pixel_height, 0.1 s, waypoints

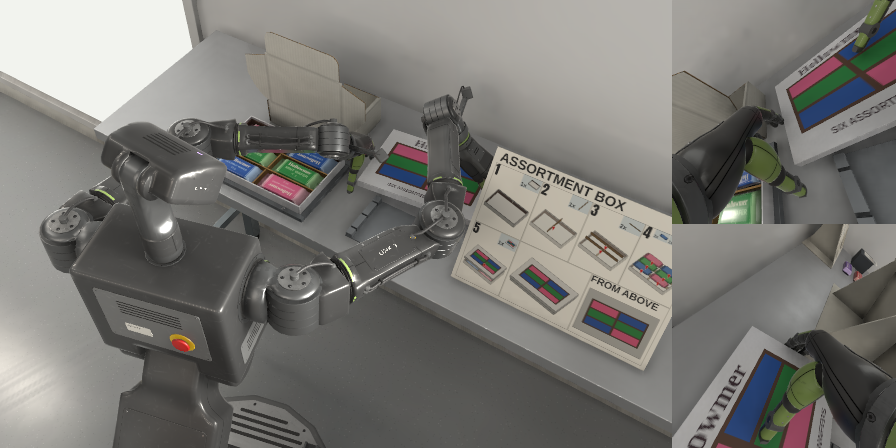R 275 1283 1201, -5 99 15, 87 12 -47, 96, tips 13 -31 114, 21 102 124, 4 102 124, -13 103 121, -28 105 102. L 14 1287 1245, 1 100 3, -39 3 -92, 96, tips 15 12 123, 23 -102 125, 6 -107 125, -10 -41 66, -22 -39 59. Base. Camera 1329, -3 76 64, 100 3 0

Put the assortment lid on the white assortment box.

R472179046501502501500t500499500i501485502m500487502r502486500l500500500 L360171043501502499500t500500501i507505501m500500500r500500500l500500500 B500500500
